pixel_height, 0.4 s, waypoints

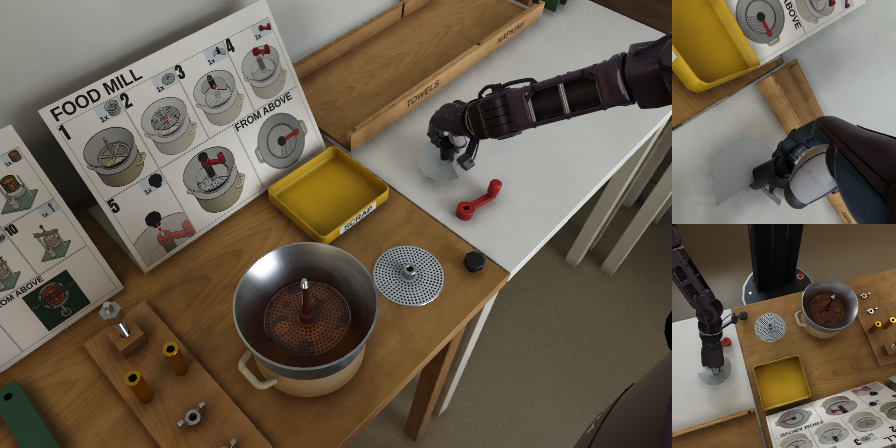R 203 723 737, 20 95 26, -70 -5 71, 17, tips 13 25 104, 21 55 105, 6 54 105, -9 36 47, -18 35 43. Base. Camera 804, 0 79 61, 100 0 0

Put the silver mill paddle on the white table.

R446147070501500499485t504529487i496479492m499487494r500500500l501499501 B500500500
